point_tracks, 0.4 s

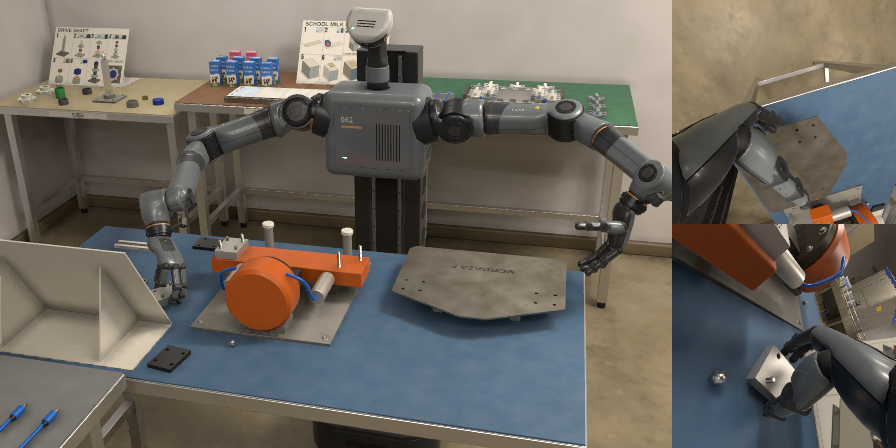R -423 169 1997, -23 95 21, 63 31 -71, 74, tips 17 2 124, 28 92 125, 6 92 125, -13 40 67. L 572 55 1839, -95 32 -1, -29 -86 -43, 96, tips 17 13 122, 29 -106 123, 6 -107 125, -18 -107 121. Base. Camera 990, -3 -91 -41
0: (174.6, 245.1, 1.972)
1: (156.9, 283.7, 2.031)
2: (174.9, 297.6, 1.963)
3: (0.017, 0.002, 0.124)
4: (0.028, 0.092, 0.125)
5: (0.006, 0.092, 0.125)
6: (-0.013, 0.040, 0.067)
10: (632.5, 230.1, 1.841)
11: (579.5, 225.4, 1.815)
12: (587.3, 268.0, 1.864)
13: (0.017, 0.013, 0.122)
14: (0.029, -0.106, 0.123)
15: (0.006, -0.107, 0.125)
16: (-0.018, -0.107, 0.121)
base: (0.000, 0.000, 0.000)

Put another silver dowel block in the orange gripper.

0: (174.8, 246.6, 1.973)
1: (157.1, 285.1, 2.032)
2: (175.1, 299.1, 1.965)
3: (0.017, 0.001, 0.124)
4: (0.028, 0.093, 0.125)
14: (0.029, -0.106, 0.124)
